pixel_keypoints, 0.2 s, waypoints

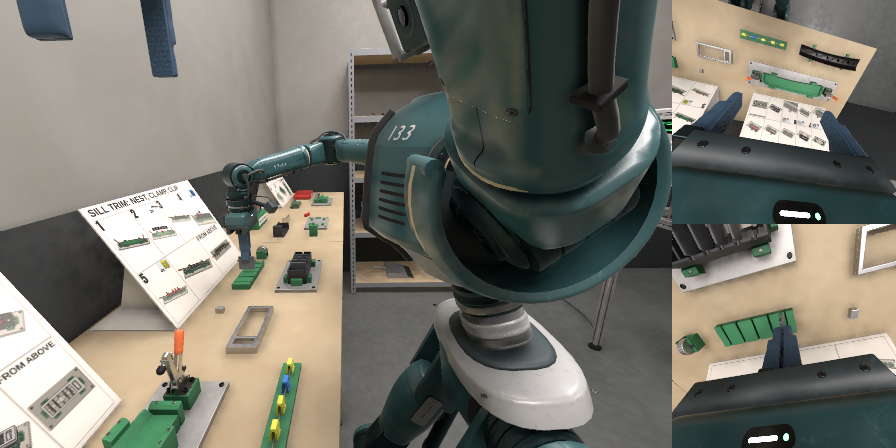R -237 81 828, 2 96 27, -3 27 -96, 2. L -162 -133 234, 2 96 27, -2 27 -96, 110. Base. Camera 386, -2 -96 -27

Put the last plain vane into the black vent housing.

R416470498422534502419541493 L245067500
